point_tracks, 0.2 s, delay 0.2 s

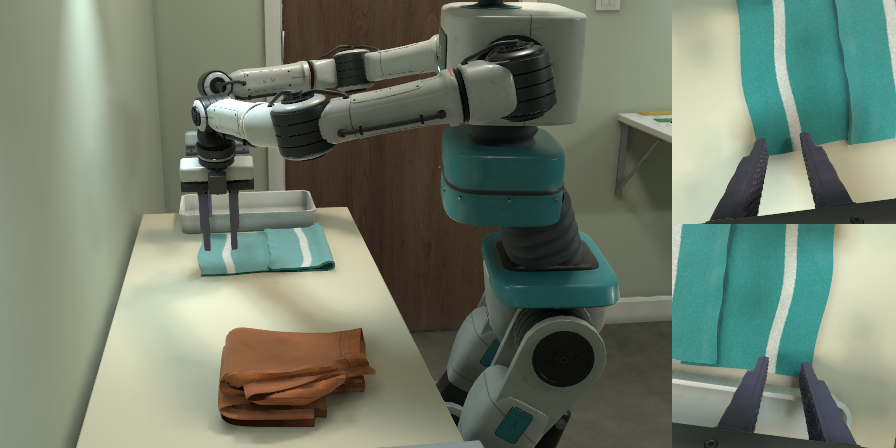R -242 -29 1807, 3 99 17, -99 5 -12, 36. L -216 34 1610, -2 87 49, 99 -5 12, 38. Base. Camera 1344, 0 -95 -30
0: (217.0, 152.1, 1.787)
1: (233.1, 208.5, 1.810)
2: (206.3, 209.7, 1.803)
10: (216.8, 183.6, 1.551)
11: (235.3, 240.2, 1.613)
12: (204.2, 241.7, 1.606)
base: (0.000, 0.000, 0.000)

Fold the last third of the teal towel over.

0: (207.9, 150.4, 1.783)
1: (223.9, 207.0, 1.807)
2: (197.0, 208.1, 1.800)
10: (206.5, 182.0, 1.547)
11: (225.0, 238.6, 1.610)
12: (193.8, 239.9, 1.603)
